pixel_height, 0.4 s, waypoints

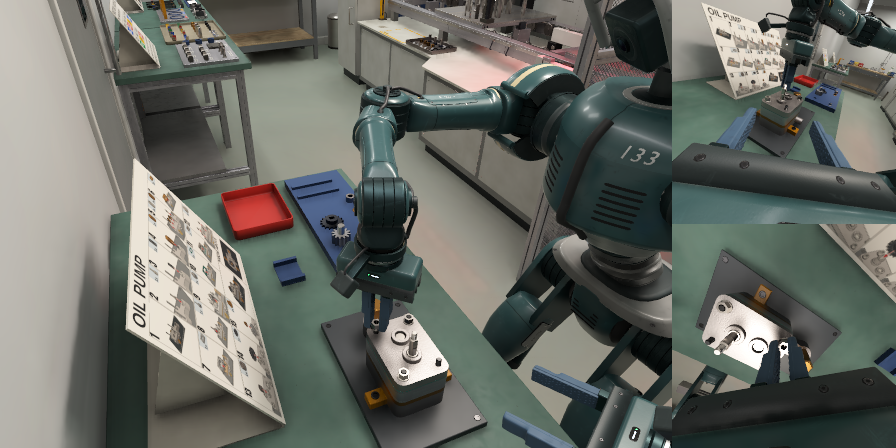R 52 519 488, 0 100 -1, -92 0 38, 12. L 222 494 333, -75 13 65, 66 1 75, 75. Base. Camera 631, -1 57 82, 100 2 0

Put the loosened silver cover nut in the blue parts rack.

R375306133500506499494 L528398138 B500500500
